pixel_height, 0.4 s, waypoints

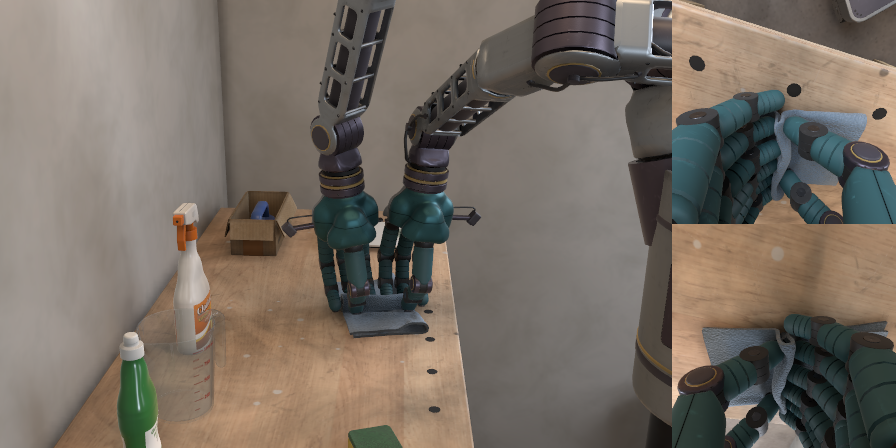R 33 668 1454, 9 99 6, -19 -4 98, 6, tips 0 -14 228, 37 12 231, 0 21 234, -37 14 233. L 141 668 1467, -11 99 2, 18 4 -98, 6, tips 0 14 229, 37 -12 232, 0 -21 234, -37 -15 233. Camera 699, 0 33 94, 100 0 0

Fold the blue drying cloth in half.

R354286066500504500494t500508497i500499501m500491498r500497499 L409284065500503500494t500491496i500500500m500511497r500504499
